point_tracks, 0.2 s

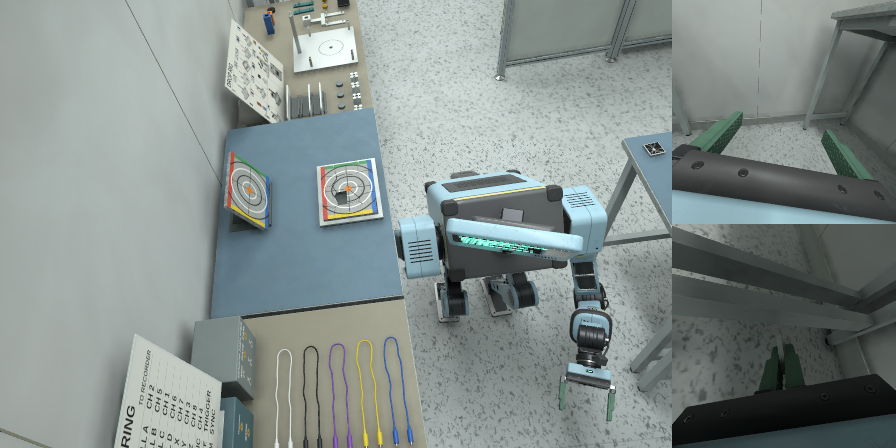R 28 551 2091, -26 95 15, -90 -18 -40, 5. L 693 521 1438, -25 90 -35, -93 -12 34, 110. Base. Camera 2158, -15 -57 -80
0: (349.7, 331.8, 2.072)
1: (344.7, 359.4, 2.096)
2: (339.1, 358.9, 2.086)
10: (587.4, 366.9, 1.479)
11: (558.8, 404.4, 1.460)
12: (610.0, 416.0, 1.415)
base: (0.000, 0.000, 0.000)

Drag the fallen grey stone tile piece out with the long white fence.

0: (355.0, 330.3, 2.068)
1: (349.9, 357.9, 2.091)
2: (345.4, 357.6, 2.083)
